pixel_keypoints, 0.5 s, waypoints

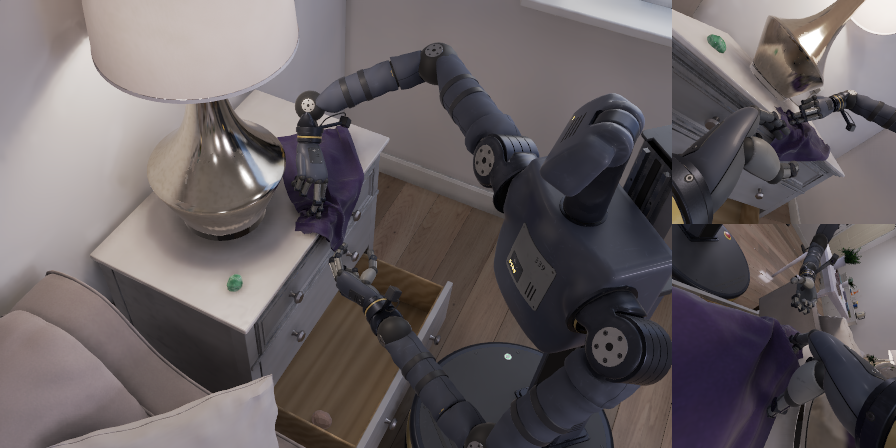R -74 -66 1732, -35 72 60, 41 69 -60, 96, tips 8 -7 124, 20 115 120, 4 99 125, -10 40 66, -22 39 59. L 48 65 1619, 13 -72 68, 99 15 -3, 44, tips 15 -17 124, 24 -77 125, 6 -76 125, -10 -41 66, -22 -39 60. Camera 2007, 1 -66 -75

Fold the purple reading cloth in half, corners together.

R485403504459435504477483504t500500500i501499501m500501500r500500500l500500500 L514602500535544500504537500t500501500m500500500r500501500l500500500
